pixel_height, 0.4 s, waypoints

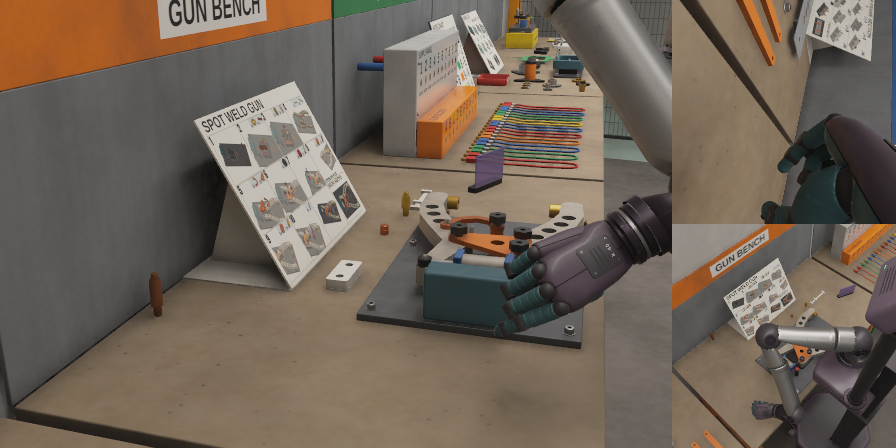R 189 367 752, -55 67 49, -67 -1 -74, 18, tips 15 24 125, 15 70 126, 6 44 74, -10 40 66, -21 39 59. Base. Camera 487, 0 32 95, 100 1 0

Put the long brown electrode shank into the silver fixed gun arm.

R507302138500500499505t500497500i500504500m500500500r500500499l499500500
